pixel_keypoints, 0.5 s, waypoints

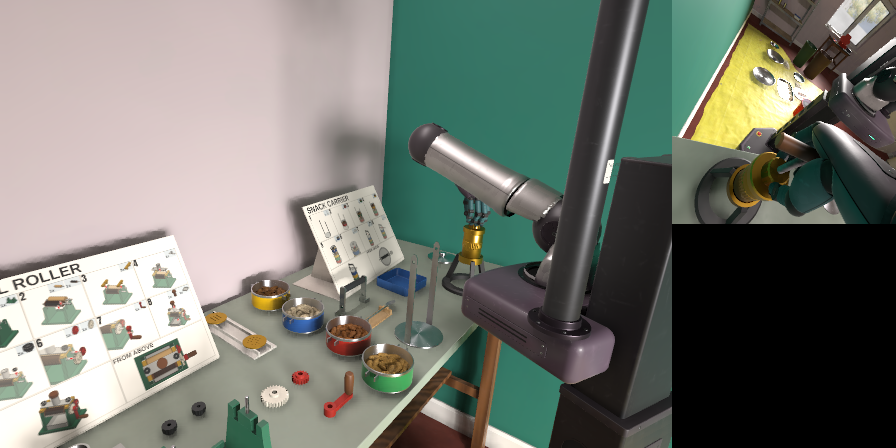R 428 -12 1276, -1 95 30, 51 26 -82, 26, tips 15 26 124, 22 69 126, 4 65 126, -12 59 121, -28 61 109. Base. Camera 582, 2 -95 -30

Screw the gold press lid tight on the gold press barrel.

R640437502635491499637496505t506532488i498476492m501491497r500500500l500500500 B500500500
